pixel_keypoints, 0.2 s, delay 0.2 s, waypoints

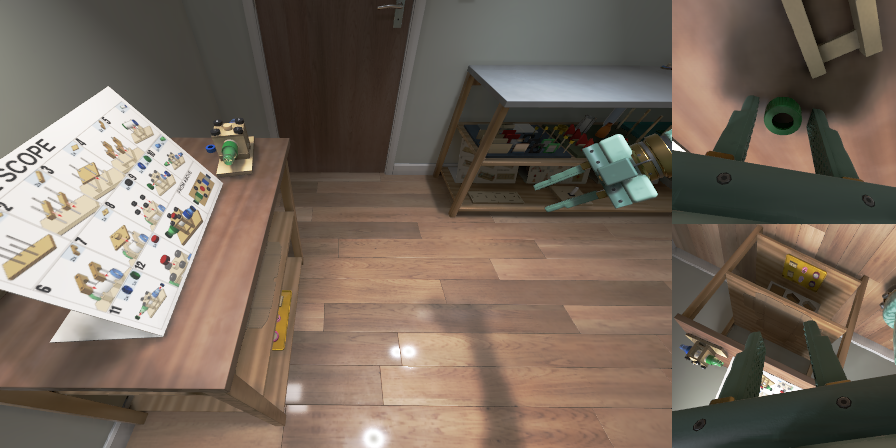R 411 -54 492, -60 35 72, 34 93 -16, 36. L -617 57 556, 7 61 79, -78 -46 42, 45. Base. Head 3 48. Camera 1222, 0 -67 -74

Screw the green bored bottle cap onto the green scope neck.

R798409502702438501716477501 L159487503216528501224548506 B500500500
